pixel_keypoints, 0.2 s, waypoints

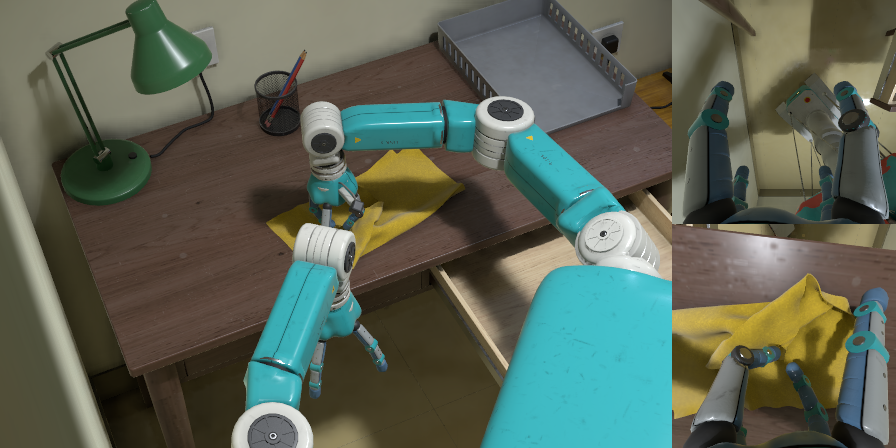R 4 -1 1950, 12 71 70, -96 -10 27, 14, tips 0 -14 123, 93 0 111, 0 13 123, -90 0 114. L -3 185 1620, 6 69 72, 37 -68 63, 126, tips 0 73 123, 73 0 123, 0 -73 123, -73 0 123. Camera 2197, -6 -69 -72

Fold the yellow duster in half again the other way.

R491420504517499500491493505t500493501i504500497m500508500r496500497
